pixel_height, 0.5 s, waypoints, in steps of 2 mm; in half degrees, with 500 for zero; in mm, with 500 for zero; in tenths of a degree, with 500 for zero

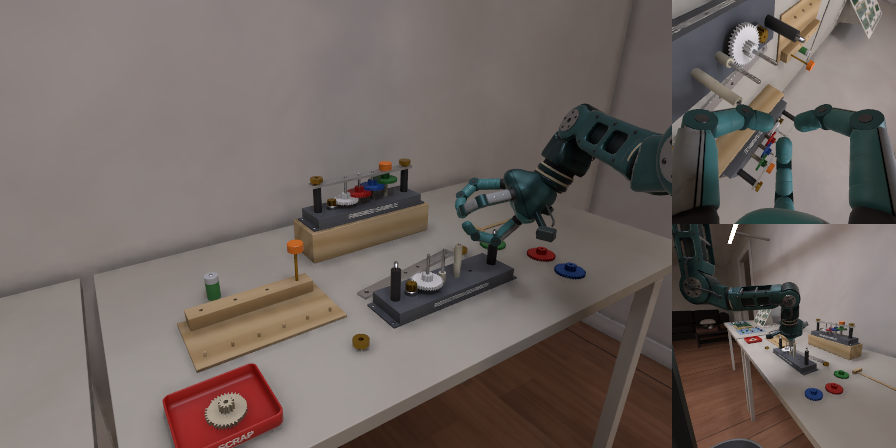R 207 310 724, -91 38 14, -36 -92 13, 25, tips 0 -21 136, 18 10 136, -18 10 136. Base. Camera 1257, -1 40 92, 100 3 0

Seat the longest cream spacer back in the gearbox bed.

R458217473515472472501t500501500i500500500m501499500 B500500500
